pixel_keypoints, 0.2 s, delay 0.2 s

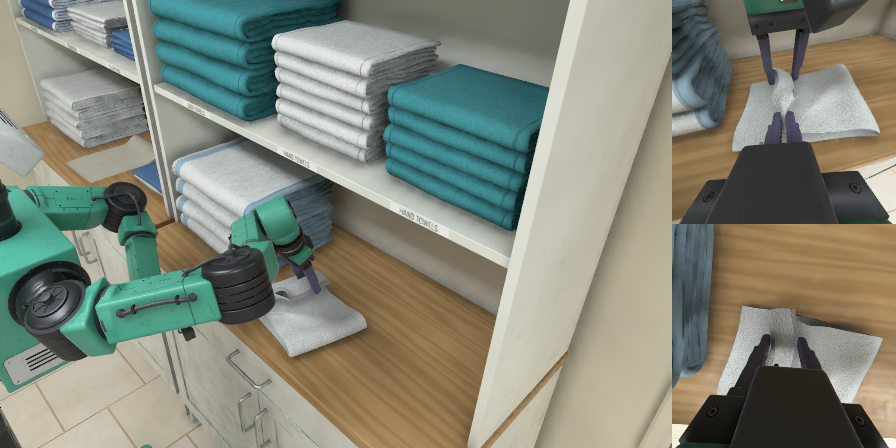R -62 134 1186, 23 65 72, 69 41 -59, 40. L -156 169 1140, 76 8 64, 54 46 -70, 6. Camera 810, 0 -84 -55

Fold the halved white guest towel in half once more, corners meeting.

R453531504454562515481594500 L379615500432620498425608502
